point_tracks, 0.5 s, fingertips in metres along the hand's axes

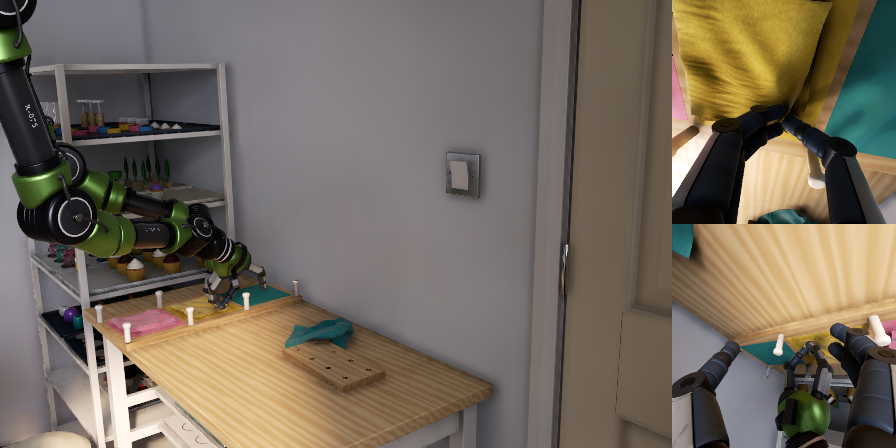R -237 168 1633, 6 72 69, -94 27 -20, 100, tips 0 -59 146, 12 58 147, -12 58 147. L -300 207 1753, -3 99 17, 72 -10 69, 0, tips 0 6 144, 12 -7 145, -12 -7 145. Base. Camera 1383, -3 -98 -21
0: (230.3, 257.9, 1.550)
1: (262.1, 284.2, 1.645)
2: (214.7, 298.3, 1.621)
3 thumb: (0.000, -0.059, 0.146)
4 index: (0.012, 0.058, 0.147)
5 middle: (-0.012, 0.058, 0.147)
10: (221.3, 257.2, 1.733)
11: (224.6, 301.0, 1.760)
12: (218.3, 302.3, 1.747)
13 thumb: (0.000, 0.006, 0.144)
14 index: (0.012, -0.007, 0.145)
15 middle: (-0.012, -0.007, 0.145)
base: (0.000, 0.000, 0.000)

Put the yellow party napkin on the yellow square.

0: (230.3, 257.9, 1.550)
1: (262.2, 284.2, 1.645)
2: (214.6, 298.4, 1.621)
3 thumb: (0.000, -0.060, 0.146)
10: (221.7, 255.5, 1.733)
11: (225.0, 299.3, 1.760)
12: (218.7, 300.6, 1.746)
13 thumb: (0.000, 0.005, 0.143)
14 index: (0.012, -0.005, 0.145)
15 middle: (-0.012, -0.005, 0.145)
